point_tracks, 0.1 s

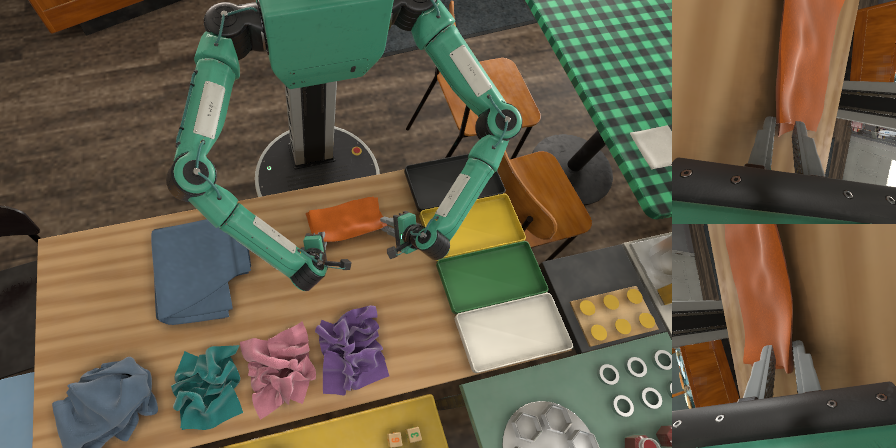R -41 47 1366, 15 -38 91, 15 92 36, 20. L 151 1 1393, -52 -25 82, -15 -92 -37, 19. Base. Camera 1293, 3 -41 -91
0: (313.4, 256.8, 1.256)
1: (320.1, 232.7, 1.358)
2: (322.2, 244.7, 1.373)
10: (410.4, 234.0, 1.295)
11: (384.0, 217.5, 1.386)
12: (385.4, 229.3, 1.401)
base: (0.000, 0.000, 0.000)

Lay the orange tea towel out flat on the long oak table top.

0: (313.6, 257.3, 1.256)
1: (320.2, 233.1, 1.358)
2: (322.3, 245.1, 1.372)
10: (410.6, 234.6, 1.294)
11: (384.2, 218.1, 1.385)
12: (385.6, 229.9, 1.400)
